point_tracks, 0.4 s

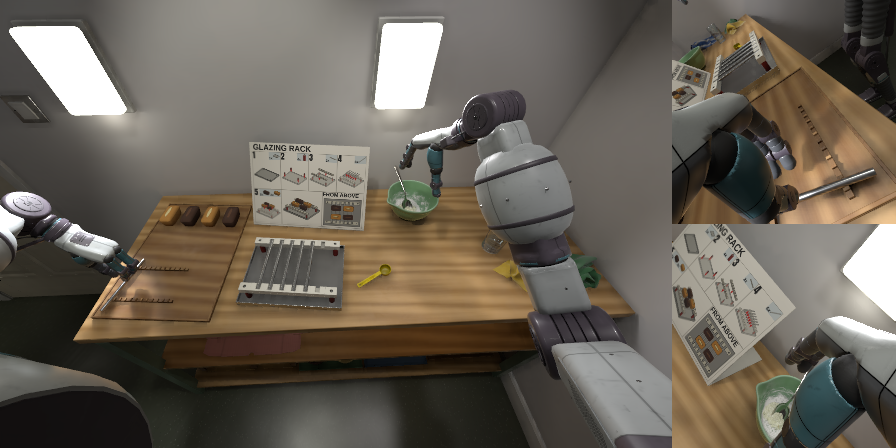R 239 -135 734, 0 68 73, -43 -66 62, 119, tips 21 -14 152, 30 130 154, 6 130 155. L -641 145 763, 1 68 73, -100 -2 2, 18, tips 21 -39 153, 33 -77 154, 9 -77 154. Base. Camera 726, 0 -68 -73
0: (430.5, 136.6, 0.647)
1: (435.2, 189.8, 0.691)
2: (404.5, 163.0, 0.777)
3: (0.021, -0.014, 0.152)
4: (0.030, 0.130, 0.154)
5: (0.006, 0.130, 0.155)
10: (90.5, 247.1, 0.676)
11: (112.5, 271.9, 0.763)
12: (125.1, 272.2, 0.763)
13: (0.021, -0.039, 0.153)
14: (0.033, -0.077, 0.154)
15: (0.009, -0.077, 0.154)
base: (0.000, 0.000, 0.000)

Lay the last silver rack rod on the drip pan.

0: (430.6, 136.9, 0.647)
1: (435.3, 190.1, 0.691)
2: (404.6, 163.3, 0.777)
3: (0.021, -0.013, 0.152)
10: (91.9, 248.1, 0.677)
11: (113.3, 272.7, 0.765)
12: (126.1, 273.0, 0.765)
13: (0.021, -0.038, 0.153)
